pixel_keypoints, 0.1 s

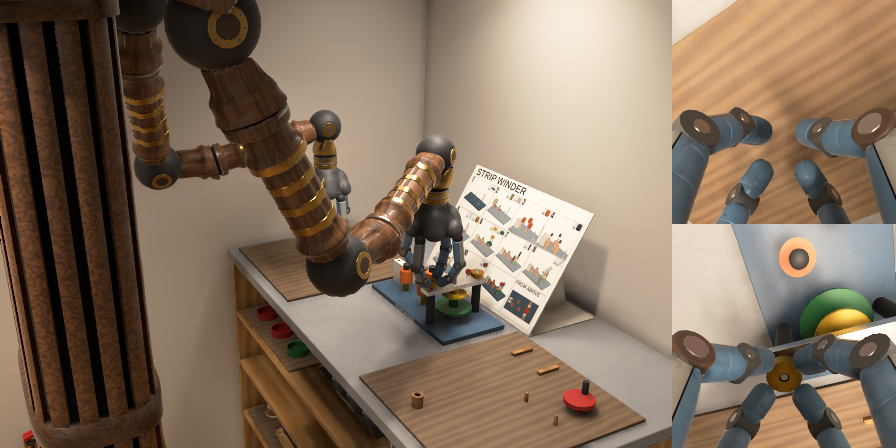R 210 119 1626, 1 93 36, 82 20 -54, 28, tips 0 -24 176, 24 0 175, 0 24 175, -24 0 175. L -26 22 1925, 1 93 36, -75 24 -61, 33, tips 0 26 178, 27 0 179, 0 -26 178, -27 0 179. Base. Camera 826, -1 -93 -36

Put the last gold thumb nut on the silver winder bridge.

R596502499584577494603579505t500500500i499500500m500499499r500500500 L489446500482515500497507500t500500500i500500501m500500500r501500500 B500500500
